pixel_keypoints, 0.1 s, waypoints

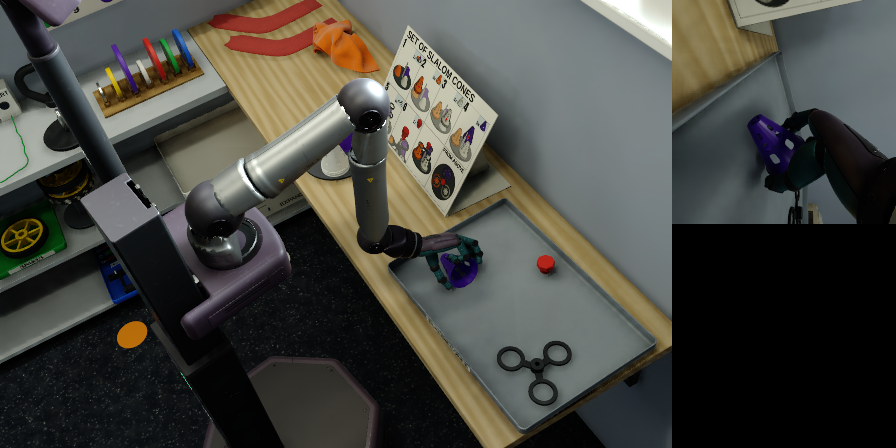R 287 108 1693, 60 75 27, 75 -65 16, 75, tips 15 2 124, 24 93 125, 6 91 125, -10 40 64, -21 39 59. Base. Camera 1434, -16 -63 -76

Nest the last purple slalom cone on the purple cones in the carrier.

R592506516608585505636550505t500500500i500499500m500500500r500500502l500500501 B500500500
